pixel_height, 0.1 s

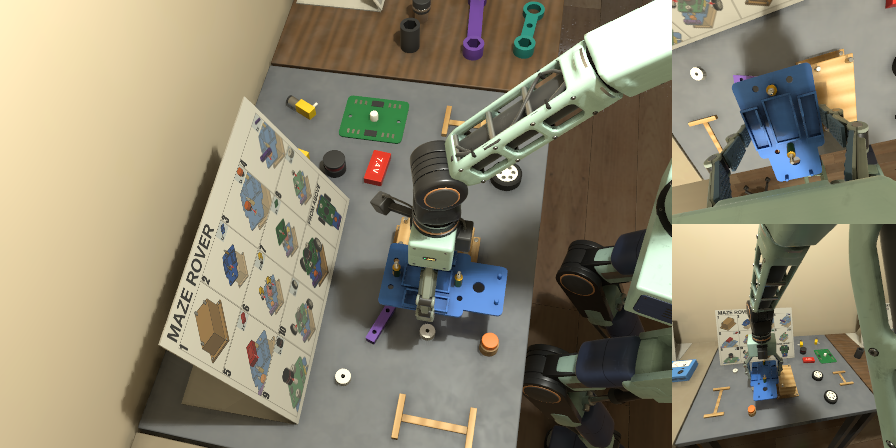R 64 1043 531, 0 100 0, 23 0 97, 109. Base. Camera 1140, -7 85 52, 100 8 0

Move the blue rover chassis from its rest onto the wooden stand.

R431274096500500500492
